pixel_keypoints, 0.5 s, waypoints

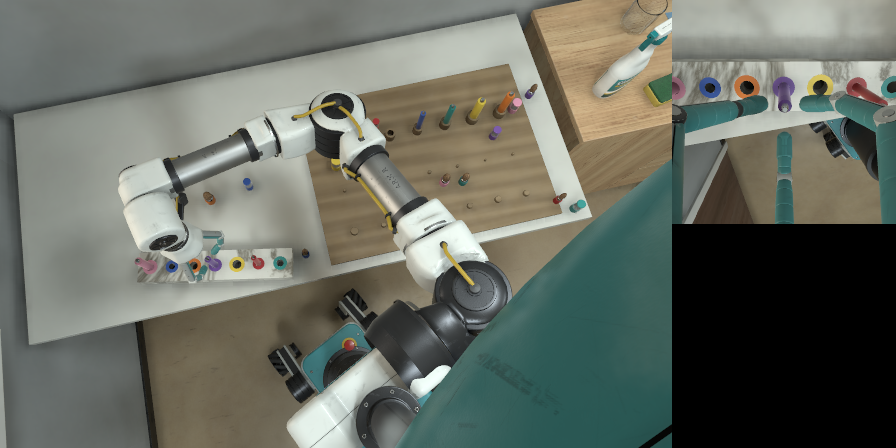R -291 73 1091, 1 25 97, 88 45 -13, 34, tips 0 -24 199, 20 12 200, -20 12 200. Base. Camera 1212, 0 -26 -97

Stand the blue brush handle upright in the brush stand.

R376496481379507484403526483t500498500i503501500m498501500 B500500500
